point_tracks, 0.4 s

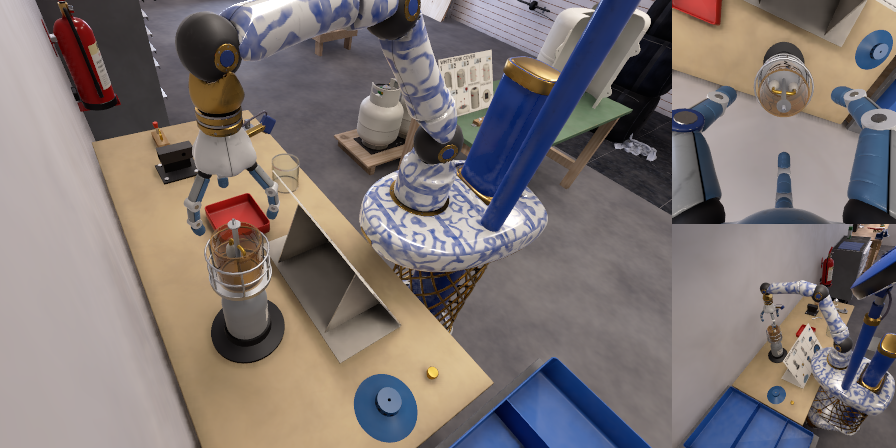R -173 -31 604, -10 70 71, 40 68 -61, 116, tips 0 -66 147, 57 33 147, -57 33 147. Base. Camera 839, 10 -70 -71
0: (222.3, 142.8, 0.519)
1: (222.0, 179.6, 0.645)
2: (240.9, 233.1, 0.562)
3: (0.000, -0.066, 0.147)
4: (0.057, 0.033, 0.147)
5: (-0.057, 0.033, 0.147)
base: (0.000, 0.000, 0.000)

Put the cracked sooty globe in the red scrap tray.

0: (222.9, 148.9, 0.527)
1: (222.5, 184.0, 0.653)
2: (241.2, 237.6, 0.570)
